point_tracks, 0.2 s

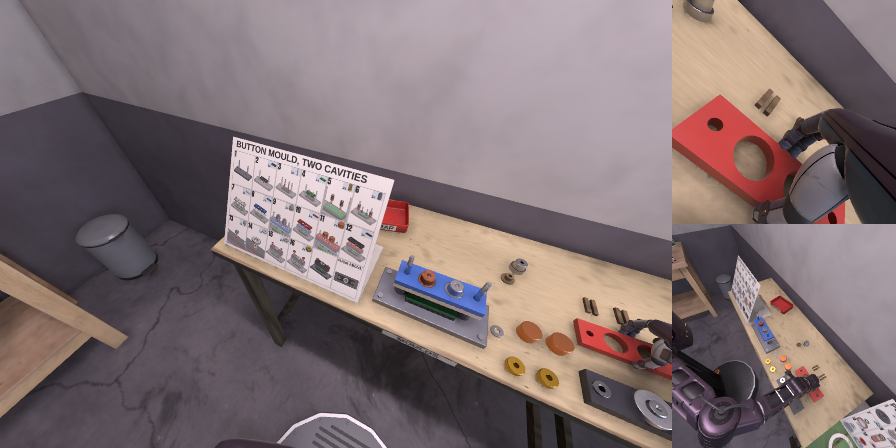R 606 254 502, 1 69 72, 43 -65 62, 52, tips 13 8 104, 20 73 105, 5 73 105, -8 36 47, -18 35 43. Base. Camera 561, 0 -69 -72
0: (694.3, 324.3, 0.415)
1: (638.6, 365.7, 0.479)
2: (627.2, 331.3, 0.524)
3: (0.013, 0.008, 0.104)
4: (0.020, 0.073, 0.105)
5: (0.005, 0.073, 0.105)
6: (-0.008, 0.036, 0.047)
7: (-0.018, 0.035, 0.043)
base: (0.000, 0.000, 0.000)

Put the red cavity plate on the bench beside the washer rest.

0: (693.8, 324.4, 0.416)
1: (637.1, 361.9, 0.485)
2: (628.1, 334.5, 0.521)
3: (0.014, 0.033, 0.100)
4: (0.019, 0.060, 0.104)
5: (0.005, 0.060, 0.103)
6: (-0.008, 0.035, 0.047)
